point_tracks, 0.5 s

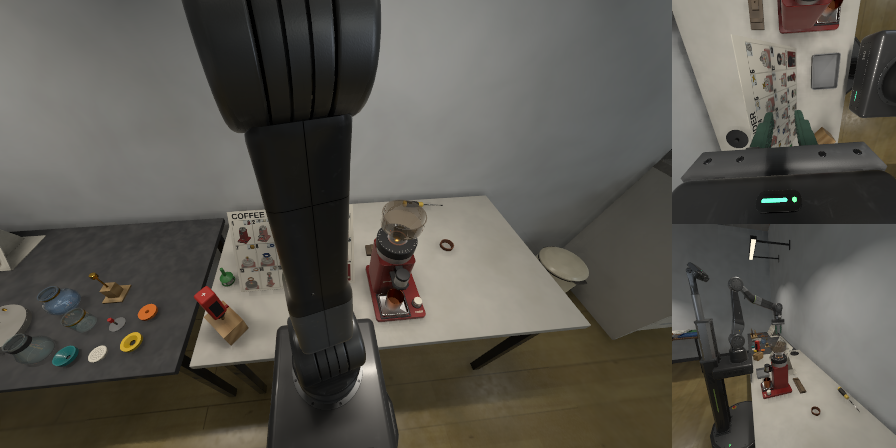R -63 -72 667, 4 69 72, 12 72 -69, 30. Base. Camera 817, 0 -69 -72
0: (306.4, 158.7, 0.580)
1: (311.6, 191.4, 0.684)
2: (312.6, 202.9, 0.650)
base: (0.000, 0.000, 0.000)

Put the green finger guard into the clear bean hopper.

0: (259.0, 170.6, 0.590)
1: (272.3, 200.9, 0.694)
2: (272.2, 212.5, 0.660)
